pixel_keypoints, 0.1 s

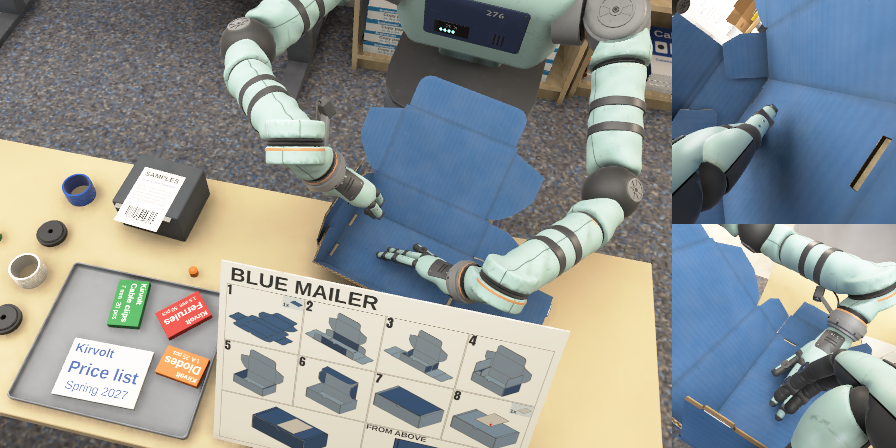R 31 -43 990, -3 13 99, 85 53 -4, 45, tips 13 10 105, 18 68 106, 4 68 106. L 147 109 1071, -15 51 85, 77 60 -22, 24, tips 47 -88 62, 22 -120 83, 4 -129 86. Base. Camera 1717, 2 -54 -84

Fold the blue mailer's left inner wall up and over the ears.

R523438500502444500534474500t500500500i500499500m500499500 L601547509592606508578591507t500500500i501500497m502522518
